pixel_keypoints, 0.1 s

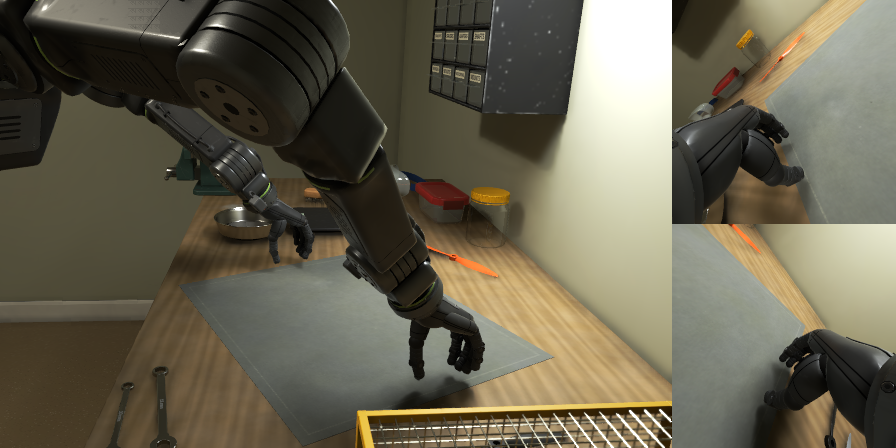R 130 181 748, -2 95 32, 87 -14 48, 44, tips 13 11 104, 18 68 105, 3 68 105, -10 68 102, -23 70 92. L -86 59 1101, -2 95 31, -87 14 -48, 44, tips 13 -11 104, 18 -68 105, 3 -68 105, -10 -68 102, -23 -69 92. Camera 426, 3 -95 -31

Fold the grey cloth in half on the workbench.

R605598507579734508616716505t500500500i500500500m500501500r500500500l500500500 L453467502440561503468554501t500500500i500500500m500499500r500500500
